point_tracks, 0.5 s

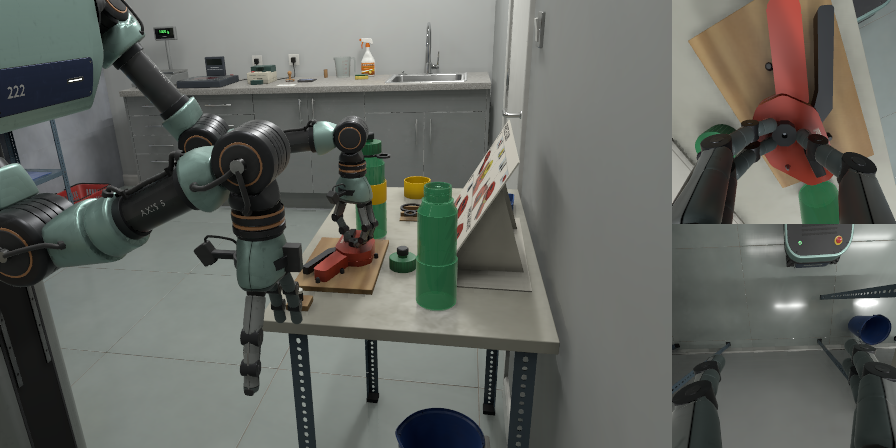R -79 146 676, 5 93 35, 20 -36 91, 126, tips 0 -75 146, 12 74 147, -12 74 147. L 42 31 1239, 4 93 36, -75 -21 63, 20, tips 0 22 145, 12 -16 146, -12 -15 146. Base. Camera 536, -5 -93 -36
0: (261.2, 252.6, 0.634)
1: (250.3, 378.9, 0.610)
2: (287.1, 312.2, 0.743)
3: (0.000, -0.075, 0.146)
4: (0.012, 0.074, 0.147)
5: (-0.012, 0.074, 0.147)
10: (352.1, 185.8, 1.196)
11: (347.0, 235.0, 1.252)
12: (360.7, 238.9, 1.227)
13: (0.000, 0.022, 0.145)
14: (0.012, -0.016, 0.146)
15: (-0.012, -0.015, 0.146)
base: (0.000, 0.000, 0.000)

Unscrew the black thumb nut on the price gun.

0: (261.2, 252.5, 0.634)
1: (250.2, 378.8, 0.610)
2: (287.0, 312.2, 0.743)
10: (351.7, 185.8, 1.197)
11: (348.5, 236.4, 1.244)
12: (358.9, 237.4, 1.236)
13: (0.000, 0.014, 0.143)
14: (0.012, -0.011, 0.145)
15: (-0.012, -0.008, 0.144)
